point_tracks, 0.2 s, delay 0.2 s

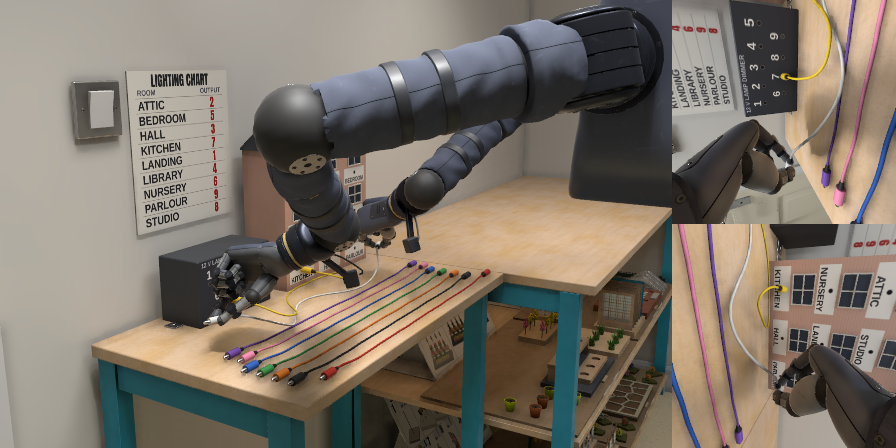R 87 40 1496, 16 47 87, -98 -2 19, 0, tips 15 36 125, 16 58 125, 6 44 66, -10 42 59, -21 41 53. L -174 137 1094, -61 73 -30, 60 19 -78, 1, tips 15 -35 124, 16 -58 126, 7 -45 66, -10 -42 58, -22 -41 53. Base. Camera 1199, -1 -98 -21
0: (370.2, 214.5, 1.392)
1: (381.8, 242.3, 1.494)
2: (372.0, 242.1, 1.498)
3: (0.015, 0.036, 0.125)
4: (0.016, 0.058, 0.125)
5: (0.006, 0.044, 0.066)
6: (-0.010, 0.042, 0.059)
7: (-0.021, 0.041, 0.053)
10: (270.5, 254.6, 1.129)
11: (223.1, 315.7, 1.086)
12: (216.6, 311.8, 1.102)
13: (0.015, -0.035, 0.124)
14: (0.016, -0.058, 0.126)
15: (0.007, -0.045, 0.066)
16: (-0.010, -0.042, 0.058)
17: (-0.022, -0.041, 0.053)
base: (0.000, 0.000, 0.000)

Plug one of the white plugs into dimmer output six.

0: (376.4, 208.3, 1.363)
1: (375.1, 237.1, 1.469)
2: (365.2, 237.4, 1.468)
3: (0.016, 0.041, 0.123)
4: (0.016, 0.054, 0.124)
6: (-0.010, 0.042, 0.058)
10: (284.8, 249.9, 1.118)
11: (229.3, 306.4, 1.098)
12: (226.5, 301.8, 1.116)
13: (0.016, -0.042, 0.122)
14: (0.017, -0.051, 0.124)
16: (-0.010, -0.042, 0.059)
17: (-0.021, -0.041, 0.053)
